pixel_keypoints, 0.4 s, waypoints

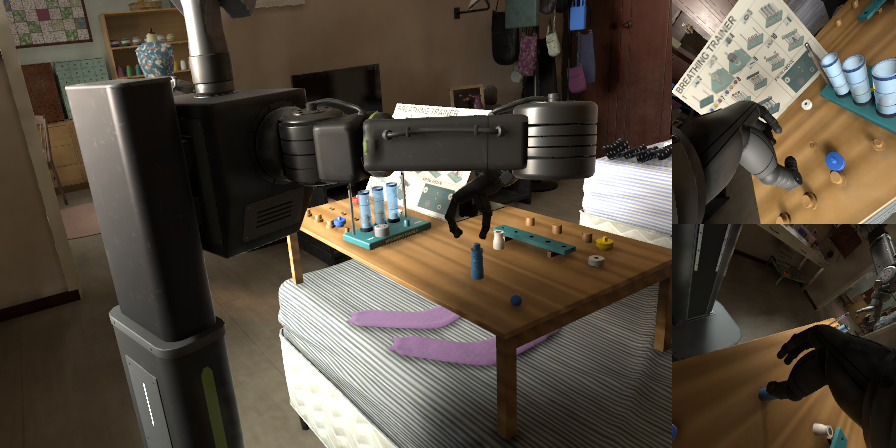R 251 15 1045, 10 94 32, -85 -8 52, 34, tips 12 16 105, 20 62 105, 5 63 105, -8 34 55, -18 33 50. L 2 -126 1485, 10 94 31, -91 22 -35, 24, tips 13 -14 90, 13 -64 91, 5 -37 62, -8 -34 56, -18 -33 50. Base. Camera 698, -10 -94 -31

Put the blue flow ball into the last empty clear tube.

R671459426686559431657557424t500500500r500500499l499500500 L495362500493431501505427499t500501500i500500500m500500500r500500500l500500500 B500500500
